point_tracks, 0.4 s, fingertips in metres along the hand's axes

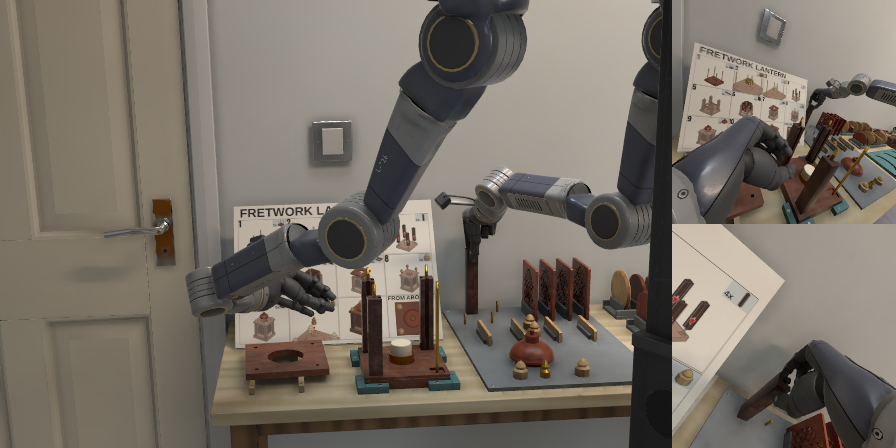R 294 60 1768, 1 88 47, -5 -47 88, 10, tips 15 29 124, 15 64 125, 6 44 67, -10 40 59, -21 40 53. L -16 136 1429, 87 43 23, 3 42 -91, 11, tips 15 -34 124, 21 -60 126, 4 -60 125, -12 -60 122, -28 -62 109. Base. Camera 581, -3 -98 -21
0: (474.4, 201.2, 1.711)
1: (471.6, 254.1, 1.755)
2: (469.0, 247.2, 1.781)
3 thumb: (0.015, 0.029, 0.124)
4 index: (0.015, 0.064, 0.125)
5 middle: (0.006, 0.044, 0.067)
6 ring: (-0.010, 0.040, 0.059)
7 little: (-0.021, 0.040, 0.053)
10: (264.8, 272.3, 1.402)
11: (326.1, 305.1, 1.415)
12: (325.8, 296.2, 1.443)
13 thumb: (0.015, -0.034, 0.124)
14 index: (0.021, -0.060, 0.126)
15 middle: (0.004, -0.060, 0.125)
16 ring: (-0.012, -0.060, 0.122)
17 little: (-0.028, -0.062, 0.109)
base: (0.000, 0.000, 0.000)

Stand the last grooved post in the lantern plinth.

0: (474.6, 181.6, 1.694)
1: (470.8, 234.5, 1.741)
2: (468.7, 230.0, 1.759)
3 thumb: (0.016, 0.040, 0.122)
4 index: (0.017, 0.055, 0.123)
5 middle: (0.006, 0.045, 0.063)
6 ring: (-0.011, 0.042, 0.056)
7 little: (-0.021, 0.041, 0.051)
10: (264.8, 272.3, 1.402)
11: (326.1, 305.1, 1.416)
12: (325.8, 296.3, 1.443)
15 middle: (0.004, -0.059, 0.126)
